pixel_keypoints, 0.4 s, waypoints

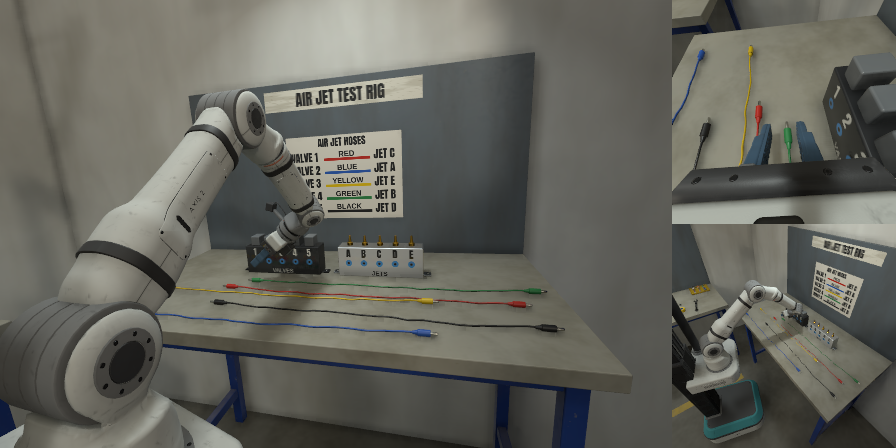R -228 107 982, -69 64 34, 26 -22 94, 32. Base. Camera 370, -6 -98 -21

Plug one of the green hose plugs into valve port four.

R447543519417583518426574517 B500500500
